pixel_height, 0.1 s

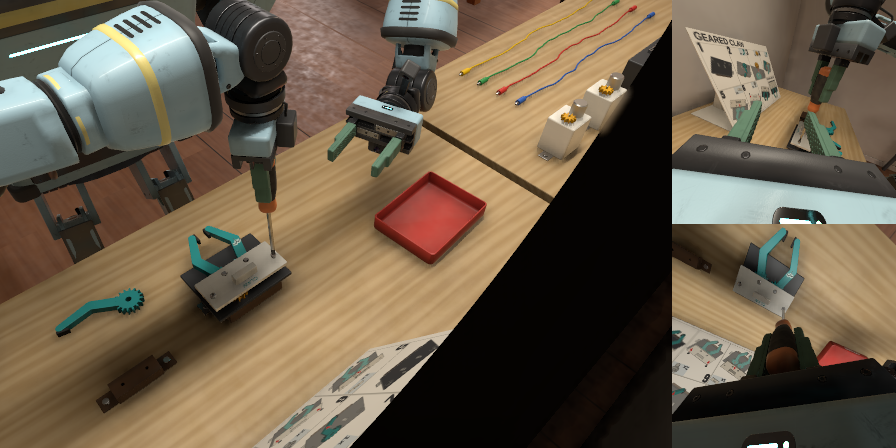R -86 482 515, 1 100 0, 8 0 100, 29. L 38 491 580, -48 0 -88, -88 1 48, 60. Base. Camera 688, 1 74 68, 100 -2 0

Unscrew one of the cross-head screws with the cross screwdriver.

R264184204500453501471 L354158197500500500500 B500500500
